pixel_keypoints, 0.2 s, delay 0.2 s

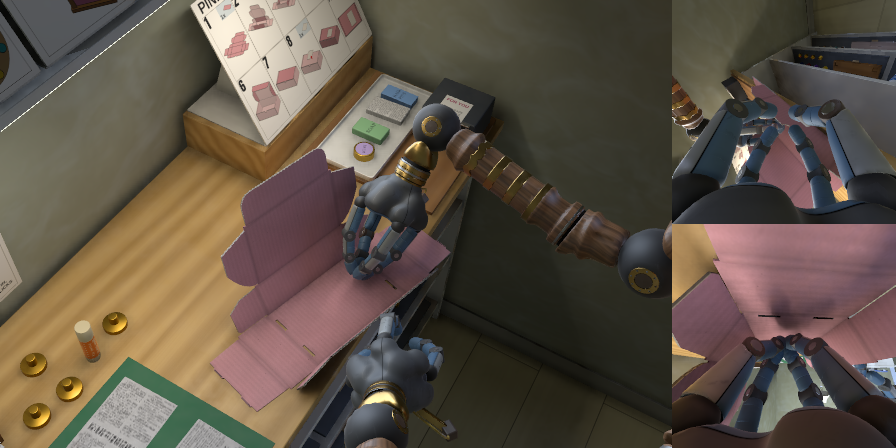R 43 77 1432, -46 86 23, 21 35 -91, 0, tips 0 -7 179, 10 3 181, -2 10 181, -11 1 179. L 100 199 1284, 17 -25 95, 17 96 22, 31, tips 0 23 179, 26 0 179, 0 -27 178, -24 0 179. Base. Camera 1983, 4 -64 -77

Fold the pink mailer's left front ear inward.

R550486489517566494518573494t500523484i464497473m502463473r533499476 L531750491549720489544686493t500493500i493500500m500506500r509500500 B500500500
